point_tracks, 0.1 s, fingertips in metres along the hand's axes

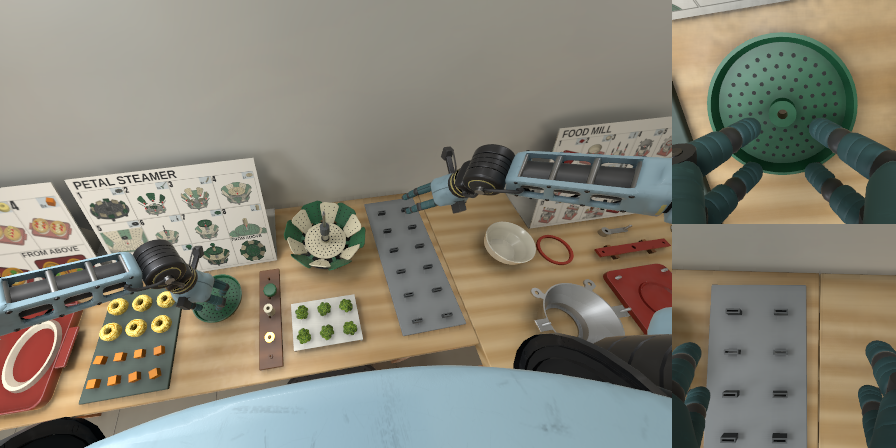R 248 -63 671, -8 14 99, 98 -16 10, 112, tips 18 -66 131, 19 65 131, -19 65 132, -19 -65 131. L -317 191 654, 0 54 84, 100 -2 1, 33, tips 19 25 131, 19 -24 130, -19 -24 130, -19 24 130. Base. Head -9 57. Camera 705, 0 -54 -84
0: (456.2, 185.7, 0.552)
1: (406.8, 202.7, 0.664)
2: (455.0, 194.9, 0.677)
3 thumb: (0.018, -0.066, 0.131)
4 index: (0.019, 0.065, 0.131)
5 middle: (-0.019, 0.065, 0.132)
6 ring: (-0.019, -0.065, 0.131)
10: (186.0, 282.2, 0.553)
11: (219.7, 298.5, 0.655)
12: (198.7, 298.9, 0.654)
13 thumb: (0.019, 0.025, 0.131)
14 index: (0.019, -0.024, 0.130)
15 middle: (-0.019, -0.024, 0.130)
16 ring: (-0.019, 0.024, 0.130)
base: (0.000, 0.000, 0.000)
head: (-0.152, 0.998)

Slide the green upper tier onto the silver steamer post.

0: (456.2, 185.6, 0.552)
1: (406.8, 202.6, 0.664)
2: (455.0, 194.8, 0.677)
4 index: (0.019, 0.066, 0.132)
5 middle: (-0.019, 0.066, 0.131)
6 ring: (-0.019, -0.066, 0.132)
10: (190.2, 285.9, 0.568)
11: (219.1, 301.3, 0.669)
12: (205.3, 301.6, 0.669)
13 thumb: (0.019, 0.021, 0.130)
14 index: (0.019, -0.018, 0.129)
15 middle: (-0.019, -0.017, 0.129)
16 ring: (-0.019, 0.018, 0.129)
head: (-0.150, 0.998)
